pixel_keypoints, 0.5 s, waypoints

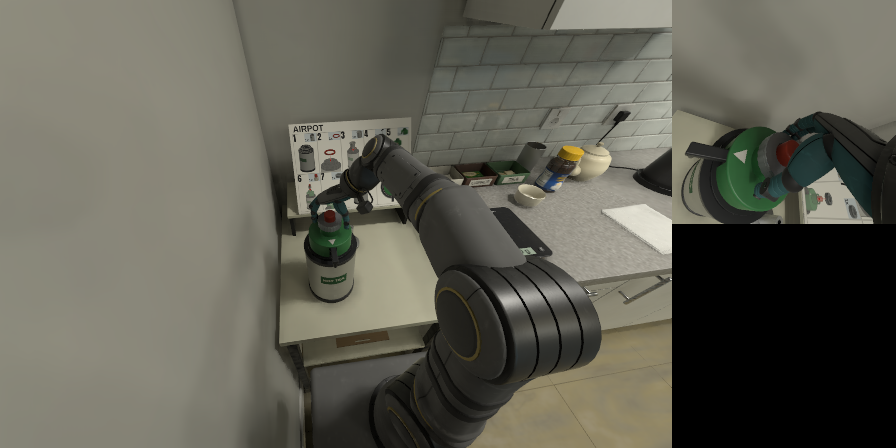R -13 -6 584, 2 71 70, -94 -23 26, 70, tips 13 -2 104, 18 80 105, 3 81 105. Base. Camera 1480, 0 -71 -71

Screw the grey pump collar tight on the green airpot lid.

R493434499512488537474500462t500499500i500500500m500500500 B500500500
